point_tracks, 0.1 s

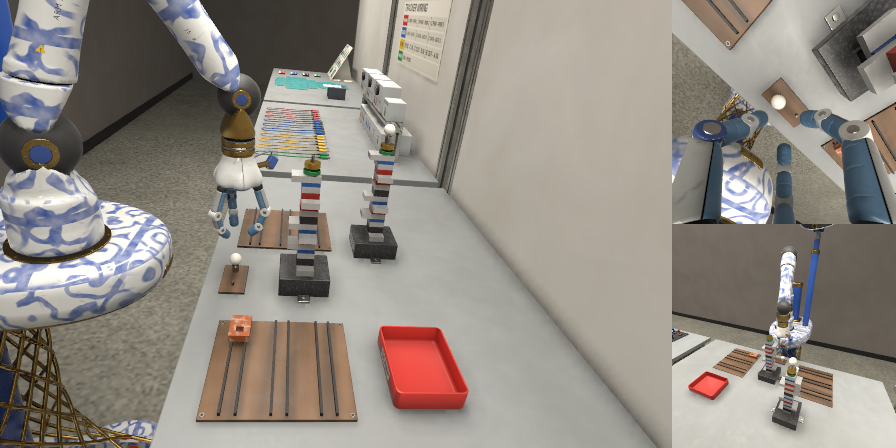R -193 5 868, -10 90 43, 41 43 -81, 41, tips 0 -29 147, 25 14 147, -25 15 147. Base. Camera 513, 10 -90 -43
0: (237.1, 167.4, 0.816)
1: (233.1, 219.0, 0.892)
2: (240.2, 232.5, 0.843)
3: (0.000, -0.029, 0.147)
4: (0.025, 0.014, 0.147)
5: (-0.025, 0.015, 0.147)
base: (0.000, 0.000, 0.000)

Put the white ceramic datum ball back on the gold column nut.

0: (235.7, 183.1, 0.837)
1: (231.4, 232.1, 0.913)
2: (239.7, 246.0, 0.865)
3: (0.000, -0.028, 0.147)
4: (0.025, 0.014, 0.146)
5: (-0.025, 0.015, 0.146)
